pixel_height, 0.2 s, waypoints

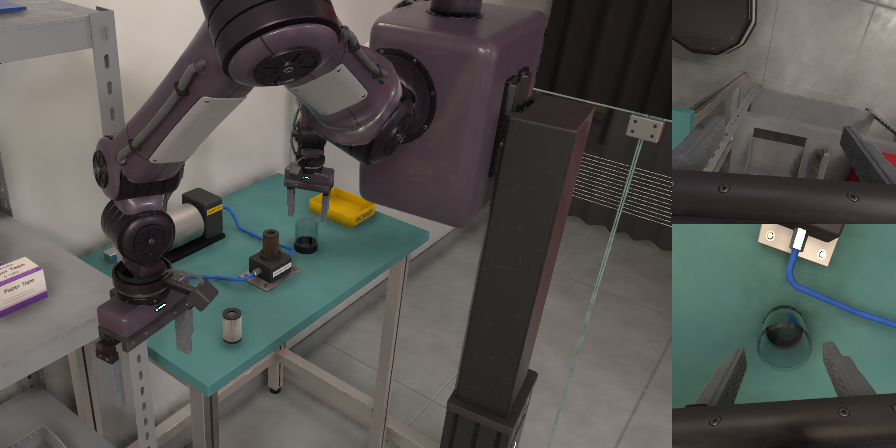R -25 731 1404, 0 100 0, -97 0 26, 72. L -203 574 646, 0 100 0, -50 0 -87, 110. Base. Camera 831, 3 47 88, 100 -6 0

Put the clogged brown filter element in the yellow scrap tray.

R304203131500500500500 L151367257500500500500 B500500500
